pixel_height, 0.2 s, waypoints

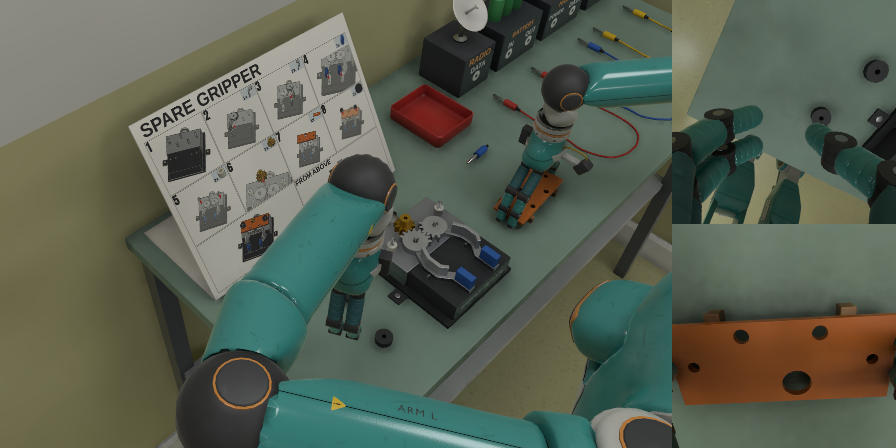R 372 898 867, 0 100 0, -65 0 -76, 126, tips 0 -80 142, 12 77 144, -12 77 144. L 45 777 528, 0 100 0, 29 0 96, 28, tips 0 23 145, 12 -22 147, -12 -22 146. Base. Camera 915, 2 75 66, 100 -3 0

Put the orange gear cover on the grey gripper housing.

R530186033500500500499t500522507i500482506m500483505 L352310138500482500513t500507500i500493500m500493500 B500500500
